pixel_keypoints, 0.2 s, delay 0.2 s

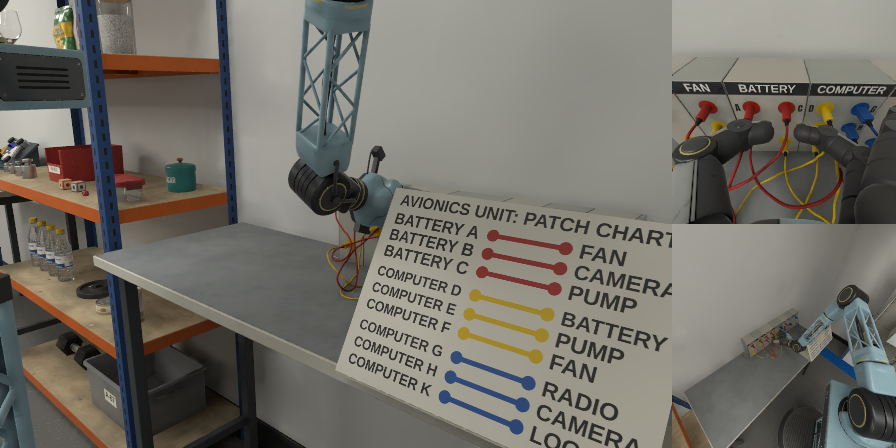R 149 -26 1104, 64 15 75, 73 19 -66, 22, tips 0 -24 158, 30 123 159, 0 21 160, -30 121 161. Base. Camera 412, -1 -97 -24

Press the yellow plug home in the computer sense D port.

R531439487554469489573475485t500500499i500502498m500500500r500505495 B500500500
